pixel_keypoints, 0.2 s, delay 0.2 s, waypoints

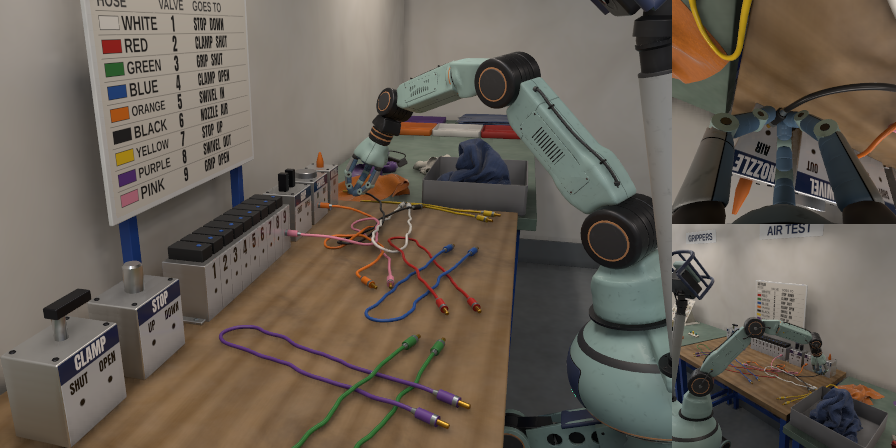R 51 -91 1630, -39 83 40, -30 29 -91, 5, tips 0 -19 146, 5 5 146, -5 3 146. Base. Camera 461, -1 -95 -30

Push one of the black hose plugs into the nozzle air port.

R534389501515444502513450497t500520490i477485482m524486482 B500500500
